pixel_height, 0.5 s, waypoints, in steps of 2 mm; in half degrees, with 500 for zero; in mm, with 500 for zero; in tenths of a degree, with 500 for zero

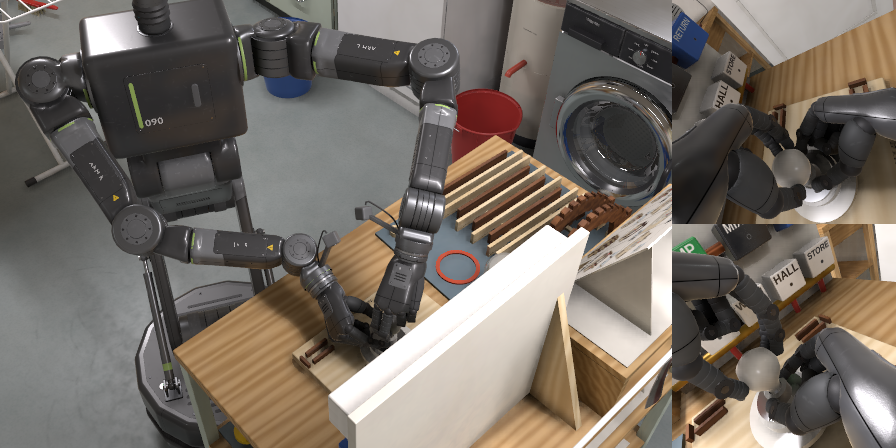R 63 1190 847, 88 45 -15, -17 0 -99, 12, tips 16 29 124, 16 66 125, 7 45 63, -10 43 56, -22 42 50. L 70 1144 842, 1 100 0, 40 0 92, 38, tips 16 -18 124, 24 -71 125, 7 -71 125, -10 -42 56, -22 -42 51. Base. Camera 2107, -2 72 69, 100 2 0

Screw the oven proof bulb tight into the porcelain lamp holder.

R384334456500500500488t499518495i503478492m500500500r500500500l500500500 L388321480500608501485t500485498i499503499m500502499r500500500l500500500 B500500500
